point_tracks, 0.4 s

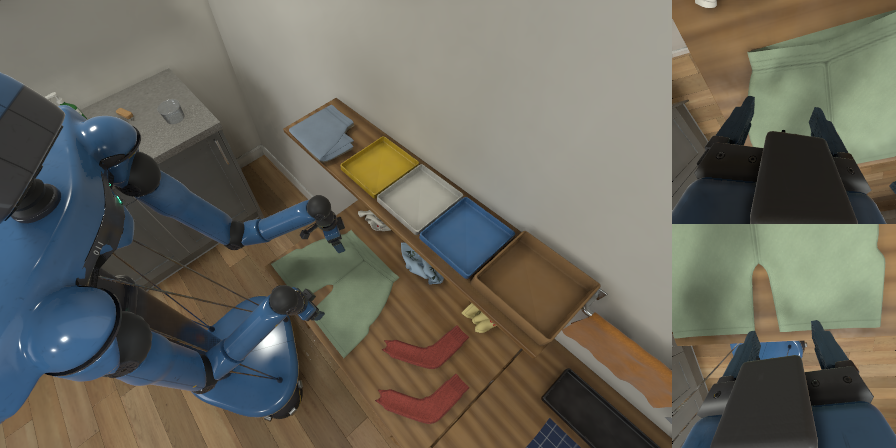R -80 269 1081, 26 31 92, 70 59 -40, 75. L 6 56 1207, 26 48 84, 25 81 -54, 80. Base. Camera 1138, -9 -54 -84
0: (297.1, 302.2, 0.971)
1: (300.8, 295.6, 1.099)
2: (320.3, 315.7, 1.062)
10: (327.4, 222.6, 1.106)
11: (340.2, 250.0, 1.180)
12: (333.4, 227.2, 1.233)
base: (0.000, 0.000, 0.000)

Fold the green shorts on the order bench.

0: (282.1, 285.9, 1.009)
1: (287.5, 280.2, 1.137)
2: (307.4, 294.8, 1.106)
10: (326.7, 222.3, 1.112)
11: (341.1, 248.4, 1.186)
12: (334.5, 226.6, 1.238)
